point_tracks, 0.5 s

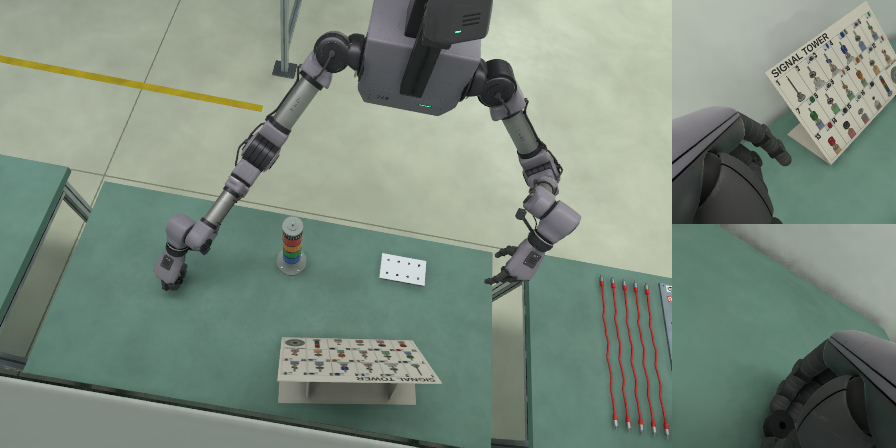R -504 181 1443, -10 41 91, -47 78 -40, 20, tips 15 29 124, 22 64 125, 5 64 125, -11 40 65, -27 38 59. L 441 124 1244, -32 27 91, 38 -84 39, 48, tips 15 -3 124, 24 -90 126, 5 -43 74, -11 -40 66, -27 -38 59. Base. Camera 1452, 10 -40 -91
0: (169.1, 267.4, 1.335)
1: (181.7, 274.1, 1.452)
2: (174.1, 284.5, 1.435)
3: (0.015, 0.029, 0.124)
4: (0.022, 0.064, 0.125)
5: (0.005, 0.064, 0.125)
6: (-0.011, 0.040, 0.065)
7: (-0.027, 0.038, 0.059)
10: (524.6, 259.1, 1.136)
11: (497.1, 257.0, 1.258)
12: (491.1, 278.7, 1.231)
13: (0.015, -0.003, 0.124)
14: (0.024, -0.090, 0.126)
15: (0.005, -0.043, 0.074)
16: (-0.011, -0.040, 0.066)
17: (-0.027, -0.038, 0.059)
base: (0.000, 0.000, 0.000)

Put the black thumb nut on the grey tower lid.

0: (173.6, 263.0, 1.296)
1: (184.3, 272.2, 1.410)
2: (180.4, 278.8, 1.400)
3: (0.016, 0.040, 0.122)
4: (0.021, 0.057, 0.123)
5: (0.005, 0.058, 0.123)
6: (-0.011, 0.040, 0.059)
7: (-0.027, 0.038, 0.054)
10: (524.6, 259.1, 1.135)
11: (497.1, 257.0, 1.258)
12: (491.1, 278.7, 1.231)
14: (0.024, -0.089, 0.126)
16: (-0.012, -0.040, 0.065)
